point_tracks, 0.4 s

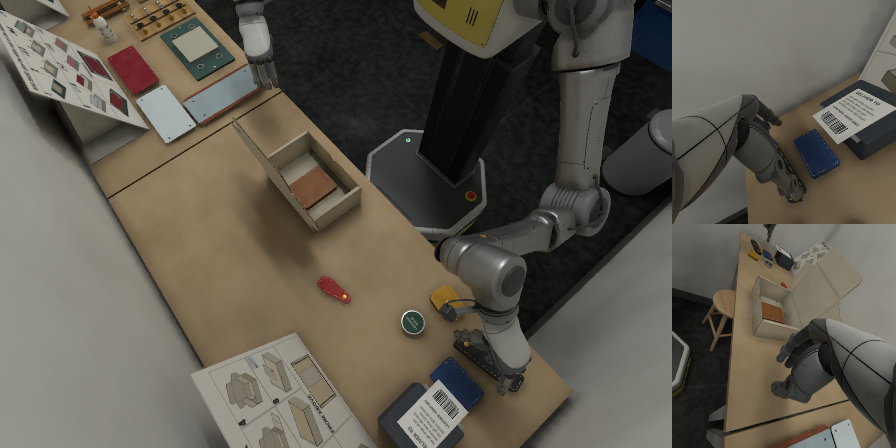R -173 -395 959, 5 40 91, 12 91 -40, 31, tips 15 27 134, 25 74 136, 7 74 135, -11 74 131. L 275 266 686, -10 52 85, -58 -72 37, 72, tips 9 10 133, 16 -111 135, 7 -47 80, -11 -43 72. Base. Camera 1654, -5 -40 -91
0: (259.5, 36.6, 0.849)
1: (270.1, 69.0, 0.969)
2: (271.0, 82.9, 0.949)
3: (0.015, 0.027, 0.134)
4: (0.025, 0.074, 0.136)
5: (0.007, 0.074, 0.135)
6: (-0.011, 0.074, 0.131)
10: (510.7, 348.0, 0.584)
11: (460.9, 341.3, 0.703)
12: (496.0, 383.1, 0.669)
13: (0.009, 0.010, 0.133)
14: (0.016, -0.111, 0.135)
15: (0.007, -0.047, 0.080)
16: (-0.011, -0.043, 0.072)
base: (0.000, 0.000, 0.000)

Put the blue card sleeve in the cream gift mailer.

0: (259.5, 36.7, 0.849)
1: (270.1, 69.0, 0.969)
2: (271.0, 83.0, 0.949)
3: (0.014, 0.027, 0.134)
4: (0.025, 0.074, 0.135)
10: (500.7, 362.5, 0.611)
11: (453.9, 355.4, 0.729)
12: (489.6, 394.6, 0.695)
13: (0.008, 0.010, 0.133)
14: (0.016, -0.112, 0.135)
16: (-0.011, -0.043, 0.071)
